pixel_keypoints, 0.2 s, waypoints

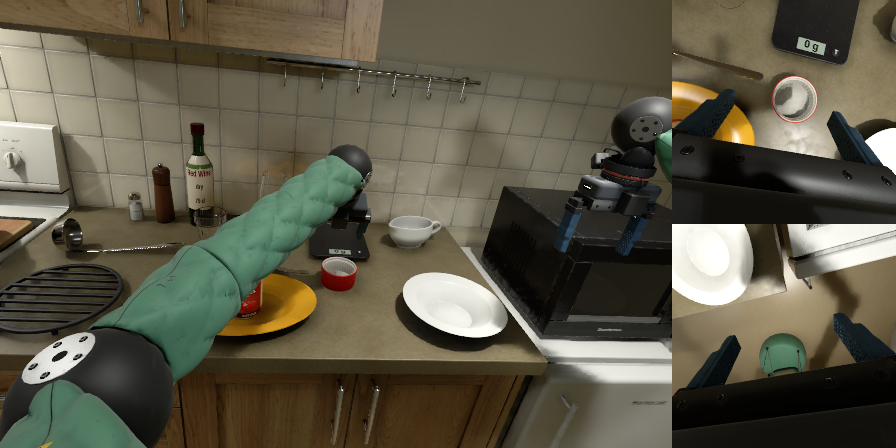R 454 38 665, -10 90 43, 99 5 12, 110. L -6 18 853, -13 57 81, 99 6 12, 110. Camera 538, 10 -90 -43

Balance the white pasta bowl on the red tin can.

R783435500 L507469511526520507473516509
